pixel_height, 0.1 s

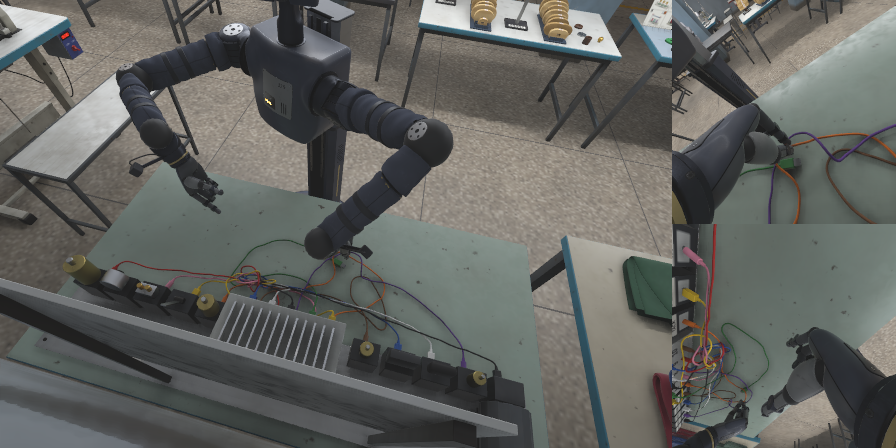R -290 713 558, 85 34 -41, -31 94 15, 71, tips 15 -12 123, 15 104 124, 6 43 74, -10 41 66, -22 40 59. L 76 810 460, 16 99 -5, -31 0 -95, 0, tips 15 -40 126, 16 -54 126, 7 -45 63, -10 -43 56, -22 -42 51. Base. Camera 862, 4 82 57, 100 -5 0

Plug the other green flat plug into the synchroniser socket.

R217201149500500500501t500500500i500501500m500500500r500500500l500500500 L347260051500500500501t502481493i503517493m500500501r500500500l500500500 B500500500
